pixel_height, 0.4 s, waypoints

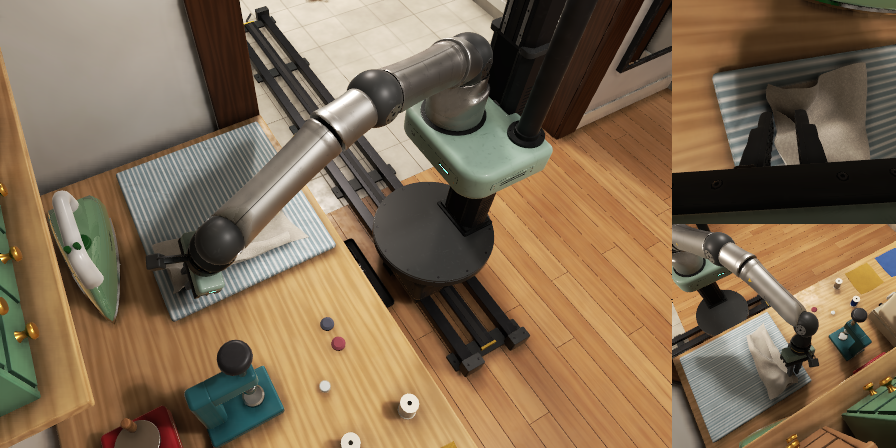R -290 865 470, -46 87 18, -33 -35 88, 20. Camera 916, -1 82 57, 100 1 0

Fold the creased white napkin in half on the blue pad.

R199266081495498492511
